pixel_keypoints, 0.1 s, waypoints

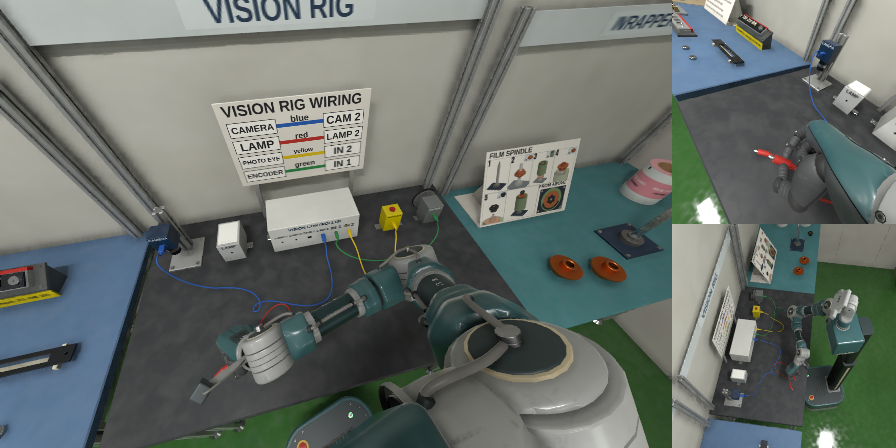R -238 324 555, -22 82 53, -68 -52 51, 0, tips 18 35 106, 19 57 108, 7 45 63, -10 43 56, -22 42 51. Base. Camera 713, 0 -64 -77

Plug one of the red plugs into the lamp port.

R406640519401693508400685505t501507497i500493497m500500500r500500500l500501499 B500500500
